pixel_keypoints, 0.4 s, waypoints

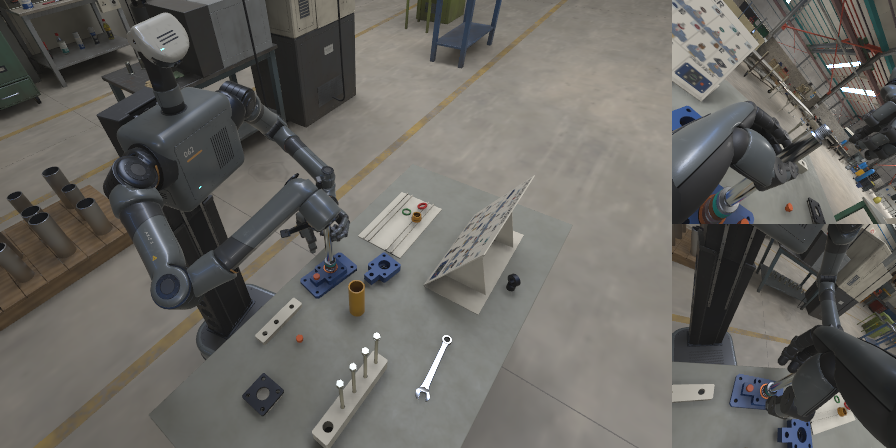R -74 45 1038, 5 71 70, -33 -65 68, 46, tips 17 15 124, 26 78 124, 6 78 125, -13 40 66. L -23 31 1191, -40 69 -61, -92 -25 32, 19, tips 18 -28 123, 25 -64 125, 6 -64 125, -14 -42 56. Base. Camera 1839, -6 -71 -70

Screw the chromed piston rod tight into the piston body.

R476456536487511540473497525t500500500i500499500m500500500r500500500 L506476500488512498495514502t503479493i499513496m500508497r500500501 B500500500
